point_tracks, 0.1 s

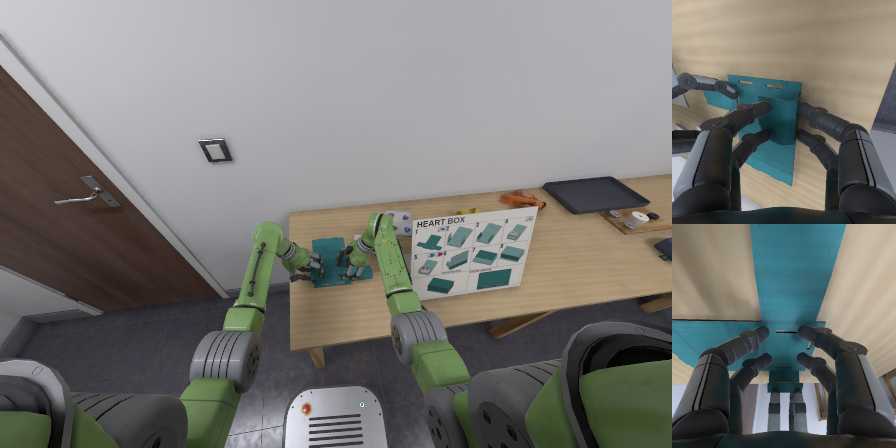R 32 171 838, -41 65 64, 17 75 -64, 31, tips 19 -24 147, 18 23 147, -18 23 147, -18 -23 147. L -82 172 809, 44 55 71, -89 36 27, 28, tips 18 22 147, 18 -22 146, -18 -23 147, -18 23 147. Base. Head -3 49. Camera 773, 0 -65 -76
0: (358.8, 250.5, 0.761)
1: (342.2, 262.9, 0.854)
2: (344.8, 274.8, 0.821)
3: (0.019, -0.024, 0.147)
4: (0.018, 0.023, 0.147)
5: (-0.018, 0.023, 0.147)
6: (-0.018, -0.023, 0.147)
10: (293.5, 255.9, 0.723)
11: (306.6, 272.8, 0.815)
12: (318.2, 268.7, 0.802)
13: (0.018, 0.022, 0.147)
14: (0.018, -0.022, 0.146)
15: (-0.018, -0.023, 0.147)
16: (-0.018, 0.023, 0.147)
base: (0.000, 0.000, 0.000)
head: (-0.059, 0.859)

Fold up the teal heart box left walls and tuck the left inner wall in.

0: (358.7, 251.9, 0.765)
1: (341.9, 263.8, 0.859)
2: (344.7, 276.5, 0.824)
3: (0.019, -0.025, 0.147)
4: (0.018, 0.025, 0.148)
10: (298.6, 255.7, 0.728)
11: (308.8, 273.0, 0.820)
12: (320.7, 269.4, 0.810)
13: (0.018, 0.022, 0.146)
